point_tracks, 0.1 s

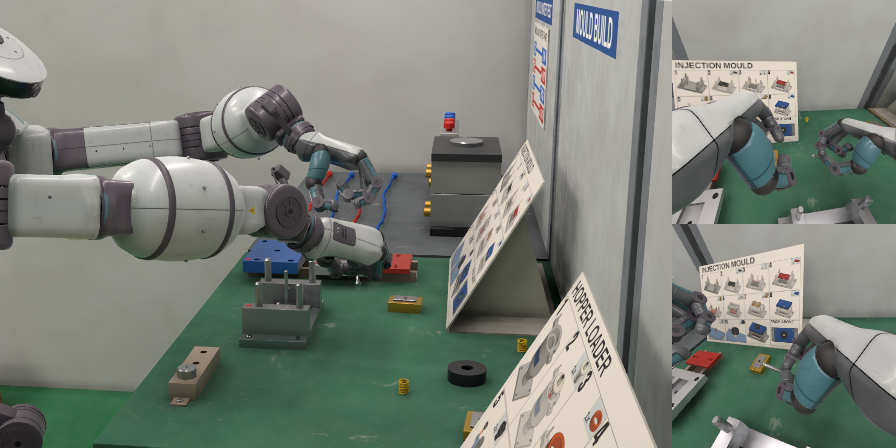R 37 86 1589, 7 56 83, 100 0 -9, 0, tips 24 48 133, 28 67 135, 9 55 79. L 21 -23 1670, 11 93 -35, -99 13 3, 12, tips 24 -34 133, 26 -79 135, 8 -54 93. Camera 1381, -1 -97 -25
0: (352.7, 235.2, 1.490)
1: (350.9, 274.1, 1.590)
2: (362.8, 274.1, 1.588)
3: (0.024, 0.048, 0.133)
4: (0.028, 0.067, 0.135)
5: (0.009, 0.055, 0.079)
10: (339.3, 148.4, 1.712)
11: (337.8, 210.9, 1.671)
12: (355.7, 208.6, 1.670)
13: (0.024, -0.034, 0.133)
14: (0.026, -0.079, 0.135)
15: (0.008, -0.054, 0.093)

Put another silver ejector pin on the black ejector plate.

0: (357.5, 254.6, 1.488)
1: (356.5, 286.7, 1.594)
2: (368.4, 286.9, 1.592)
3: (0.025, 0.050, 0.131)
4: (0.028, 0.064, 0.134)
5: (0.009, 0.055, 0.080)
10: (347.5, 164.4, 1.701)
11: (347.7, 226.2, 1.652)
12: (365.2, 223.5, 1.651)
13: (0.024, -0.034, 0.132)
14: (0.027, -0.079, 0.135)
